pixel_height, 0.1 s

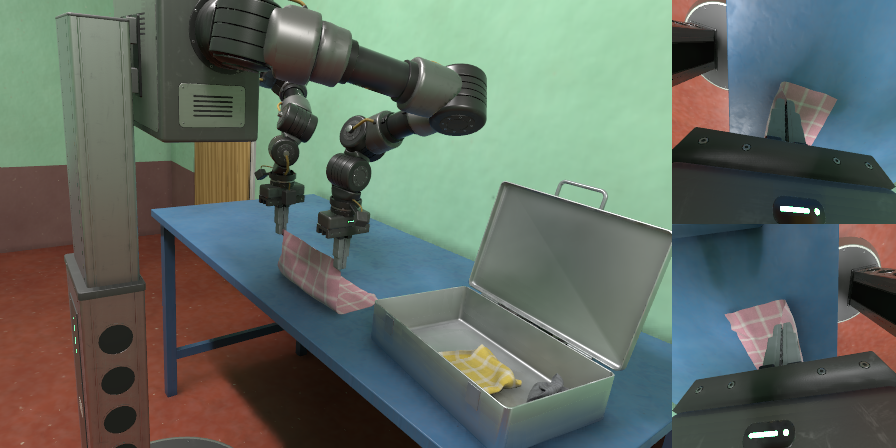R 40 413 1066, -1 100 4, -82 1 -57, 1. L -115 414 1285, 1 100 0, 80 -1 60, 2. Base. Camera 541, 2 29 96, 100 -8 0

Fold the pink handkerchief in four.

R344259132497499504499 L285226132497501504498 B500500500
